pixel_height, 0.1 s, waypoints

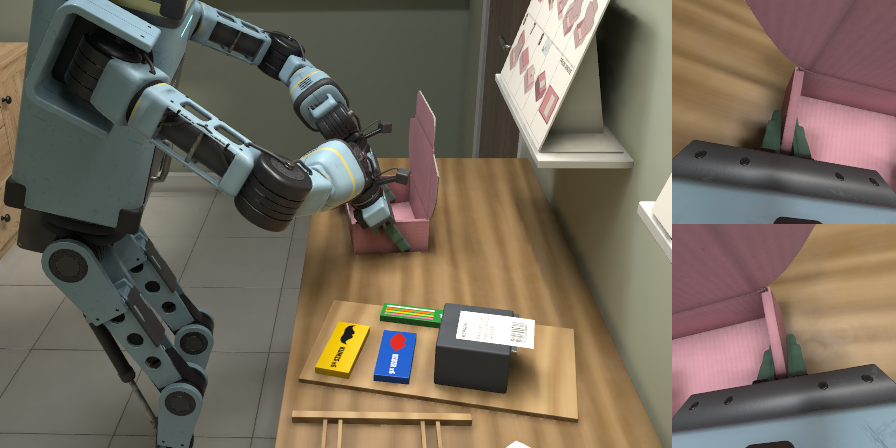R 123 749 1370, 55 84 4, 6 0 -100, 10. L 109 746 1595, 57 82 4, 7 0 -100, 9. Base. Camera 770, -1 46 89, 100 1 0

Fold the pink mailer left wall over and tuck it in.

R402248006500502497499 L387201004499501500499 B500500500
